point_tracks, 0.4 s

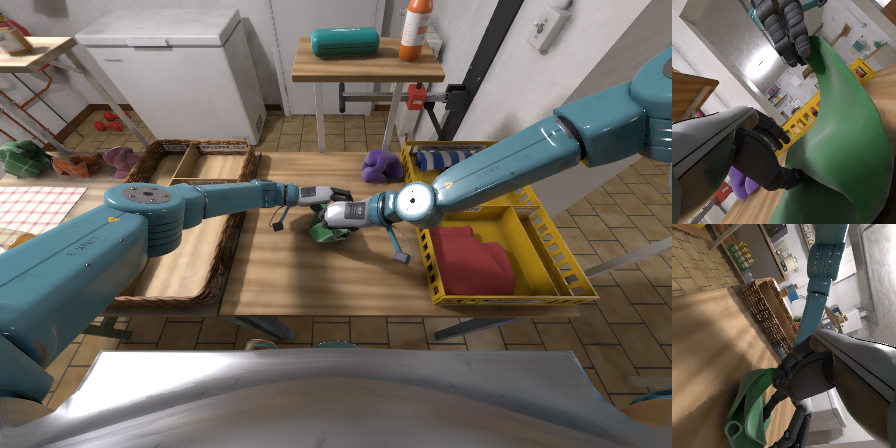R -4 3 538, -22 19 96, -97 -18 -19, 0, tips 15 43 122, 20 55 125, 4 51 123. L 15 -40 666, 64 36 67, -76 41 51, 43, tips 15 -18 124, 21 -76 126, 4 -76 125. Base. Head 0 57. Camera 582, 0 -54 -84
0: (346.9, 212.7, 0.424)
1: (337.3, 225.0, 0.540)
2: (329.2, 223.5, 0.537)
3: (0.015, 0.043, 0.122)
4: (0.020, 0.055, 0.125)
5: (0.004, 0.051, 0.123)
10: (311.0, 190.8, 0.585)
11: (331.9, 214.0, 0.682)
12: (348.4, 204.7, 0.650)
13: (0.015, -0.018, 0.124)
14: (0.021, -0.076, 0.126)
15: (0.004, -0.076, 0.125)
base: (0.000, 0.000, 0.000)
head: (0.001, 1.000)

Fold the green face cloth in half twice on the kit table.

0: (347.0, 212.7, 0.424)
1: (337.3, 225.0, 0.541)
2: (329.3, 223.5, 0.537)
3: (0.017, 0.053, 0.118)
4: (0.020, 0.048, 0.122)
5: (0.005, 0.050, 0.123)
10: (310.3, 191.6, 0.588)
11: (331.9, 214.1, 0.683)
12: (346.2, 206.1, 0.655)
13: (0.015, -0.024, 0.124)
14: (0.021, -0.072, 0.125)
15: (0.004, -0.074, 0.125)
